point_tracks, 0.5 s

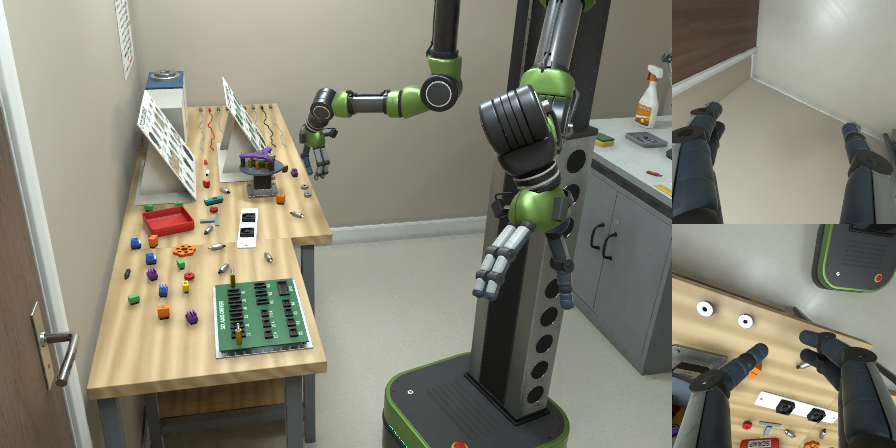R -66 -161 2054, 3 92 38, 59 29 -76, 34, tips 0 -26 145, 12 25 147, -12 25 147. L 260 94 892, -16 99 -3, 87 15 47, 126, tips 0 75 145, 12 -74 147, -12 -74 147. Base. Camera 1654, 1 -90 -43
0: (311.9, 133.9, 2.008)
1: (308.9, 169.5, 2.074)
2: (318.6, 173.5, 2.033)
3: (0.000, -0.026, 0.145)
4: (0.012, 0.025, 0.147)
5: (-0.012, 0.025, 0.147)
10: (540.2, 205.2, 0.896)
11: (565.4, 298.0, 0.926)
12: (485.8, 286.7, 0.858)
13: (0.000, 0.075, 0.145)
14: (0.012, -0.074, 0.147)
15: (-0.012, -0.074, 0.147)
base: (0.000, 0.000, 0.000)

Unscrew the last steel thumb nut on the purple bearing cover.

0: (307.9, 110.7, 1.988)
1: (306.4, 147.1, 2.057)
2: (311.5, 151.5, 2.009)
10: (540.6, 205.5, 0.895)
11: (565.6, 298.4, 0.926)
12: (486.1, 287.2, 0.858)
